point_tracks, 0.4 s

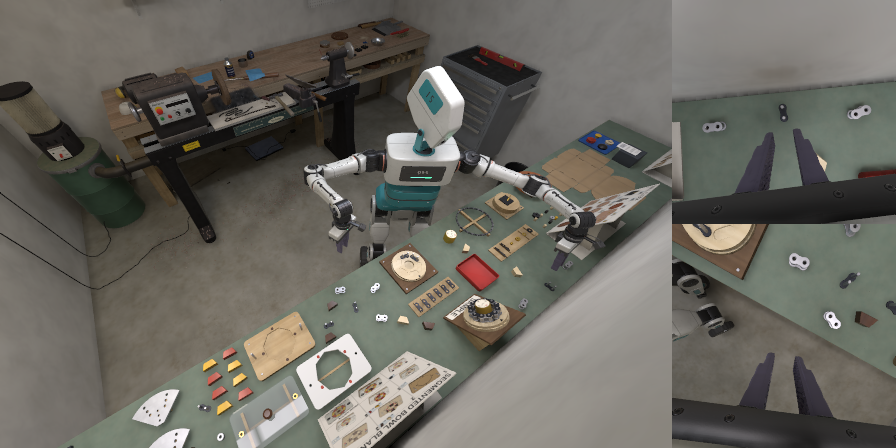R 29 102 1270, 1 62 79, -60 63 -49, 30. L 958 178 1238, 14 74 65, -81 47 -35, 30. Base. Camera 2095, -1 -61 -79
0: (341.7, 229.9, 1.175)
1: (344.7, 242.3, 1.282)
2: (338.1, 249.8, 1.258)
10: (567.2, 244.8, 1.160)
11: (553.4, 267.0, 1.229)
12: (559.5, 261.1, 1.247)
base: (0.000, 0.000, 0.000)

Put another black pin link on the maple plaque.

0: (341.7, 229.8, 1.175)
1: (344.7, 242.2, 1.282)
2: (338.1, 249.8, 1.258)
10: (564.5, 257.8, 1.193)
11: (551.6, 278.9, 1.262)
12: (557.6, 272.9, 1.279)
